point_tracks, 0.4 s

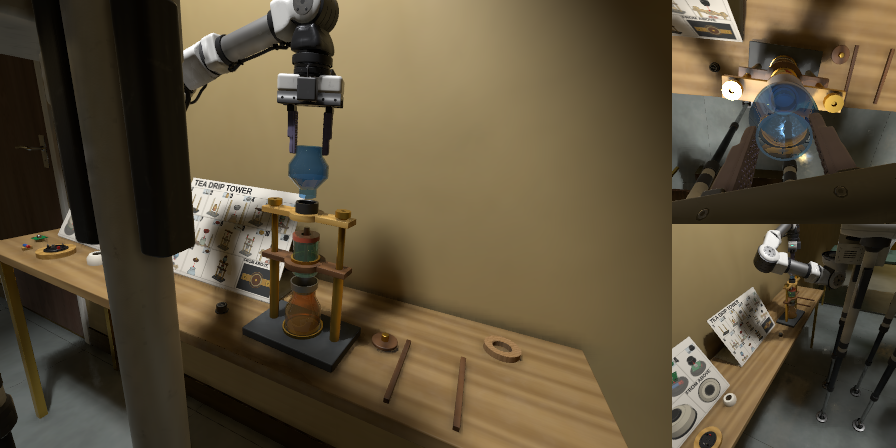R -49 -141 581, -6 96 27, 99 9 -9, 49. Base. Camera 432, 6 -96 -28
0: (311.0, 76.2, 0.548)
1: (290.1, 145.6, 0.584)
2: (327.0, 148.1, 0.578)
base: (0.000, 0.000, 0.000)

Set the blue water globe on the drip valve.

0: (310.7, 81.4, 0.551)
1: (293.2, 150.4, 0.587)
2: (323.7, 152.4, 0.581)
